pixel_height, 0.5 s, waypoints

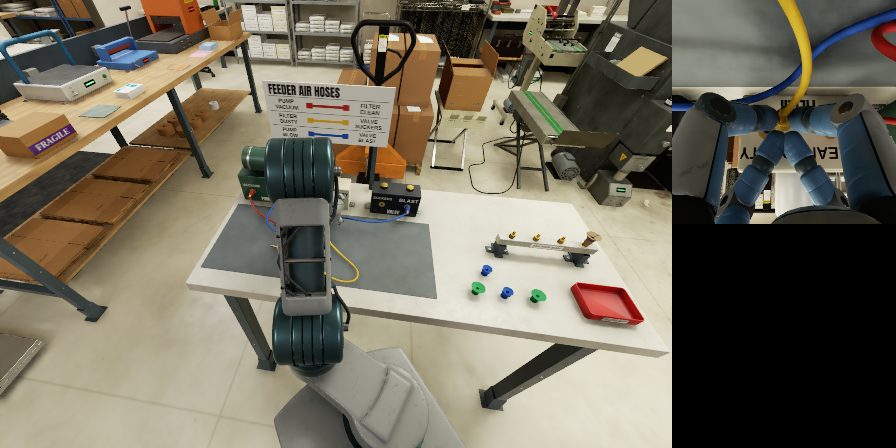R -19 642 693, 10 69 72, -62 -52 59, 10, tips 0 -20 155, 18 0 155, 0 9 151, -8 0 151. Base. Head -27 46. Camera 706, 0 72 69, 100 0 0

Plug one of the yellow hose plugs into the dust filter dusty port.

R336205064500498500490t500525485i464500474m500475481r524500481 B500500500
